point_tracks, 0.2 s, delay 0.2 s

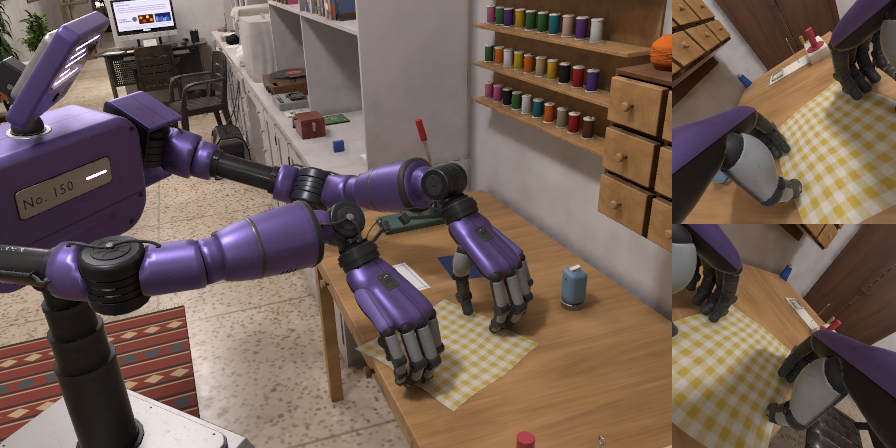R 157 300 1311, 9 91 41, 66 26 -70, 64, tips 26 35 218, 36 126 219, 7 125 219, -22 126 213, -48 129 191. L 356 220 1444, 8 91 41, -58 -29 76, 66, tips 27 -34 218, 36 -125 220, 7 -126 219, -22 -126 213, -48 -129 191. Camera 860, -9 -90 -42
0: (404.3, 313.5, 1.261)
1: (392.4, 351.7, 1.341)
2: (421.1, 367.7, 1.281)
3: (0.026, 0.035, 0.218)
4: (0.036, 0.126, 0.219)
5: (0.007, 0.125, 0.219)
6: (-0.022, 0.126, 0.213)
7: (-0.048, 0.129, 0.191)
10: (483.0, 270.5, 1.394)
11: (468.8, 306.7, 1.476)
12: (496.0, 321.2, 1.411)
13: (0.027, -0.034, 0.218)
14: (0.036, -0.125, 0.220)
15: (0.007, -0.126, 0.219)
16: (-0.022, -0.126, 0.213)
17: (-0.048, -0.129, 0.191)

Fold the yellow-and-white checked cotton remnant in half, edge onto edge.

0: (404.4, 314.1, 1.262)
1: (394.9, 353.6, 1.336)
2: (419.0, 367.0, 1.286)
3: (0.026, 0.042, 0.218)
4: (0.036, 0.119, 0.219)
5: (0.007, 0.117, 0.219)
6: (-0.022, 0.118, 0.213)
7: (-0.048, 0.121, 0.191)
10: (483.0, 271.3, 1.395)
11: (471.6, 309.0, 1.470)
12: (493.3, 320.5, 1.419)
13: (0.027, -0.042, 0.217)
14: (0.036, -0.114, 0.219)
15: (0.007, -0.118, 0.219)
16: (-0.022, -0.118, 0.213)
17: (-0.048, -0.121, 0.191)
